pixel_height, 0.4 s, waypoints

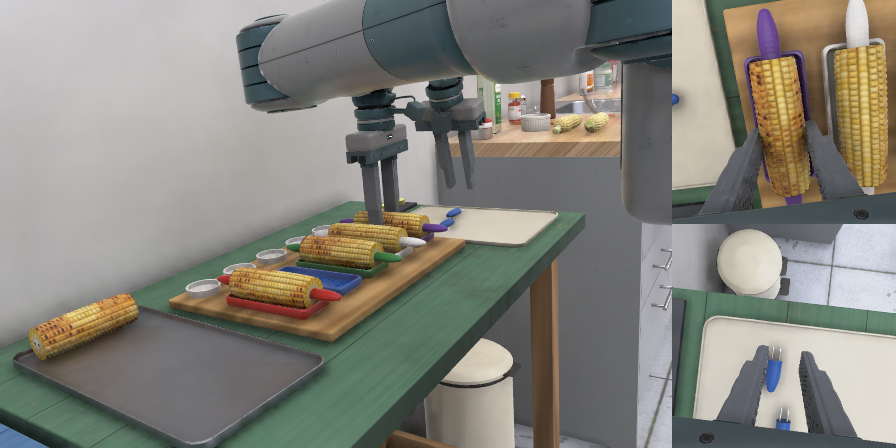R 227 249 1209, 15 97 21, 80 0 -60, 33. L 58 275 1037, 0 100 1, -57 1 -82, 44. Base. Camera 321, -3 25 97, 99 10 0

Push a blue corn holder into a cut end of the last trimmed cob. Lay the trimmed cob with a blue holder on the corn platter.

R460180072 L383220051500500500513 B500500500
